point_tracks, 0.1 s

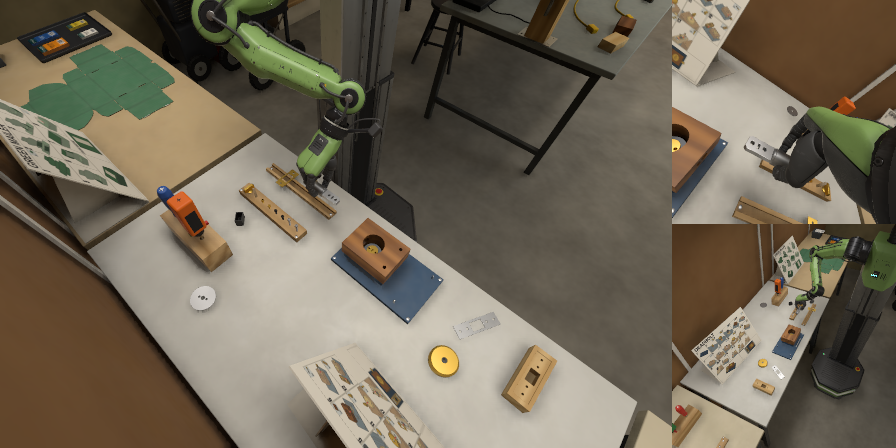R -40 -86 817, -2 56 83, -72 56 -39, 9, tips 15 30 124, 18 63 125, 7 45 63, -10 43 56. Base. Camera 806, 1 -54 -84
0: (316.9, 150.1, 0.718)
1: (322.8, 183.8, 0.823)
2: (313.7, 190.2, 0.811)
3: (0.015, 0.030, 0.124)
4: (0.018, 0.063, 0.125)
5: (0.007, 0.045, 0.063)
6: (-0.010, 0.043, 0.056)
base: (0.000, 0.000, 0.000)

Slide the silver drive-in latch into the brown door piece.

0: (317.6, 150.1, 0.718)
1: (321.8, 185.0, 0.821)
2: (315.6, 189.3, 0.813)
3: (0.018, 0.048, 0.118)
4: (0.019, 0.042, 0.118)
5: (0.007, 0.044, 0.063)
base: (0.000, 0.000, 0.060)
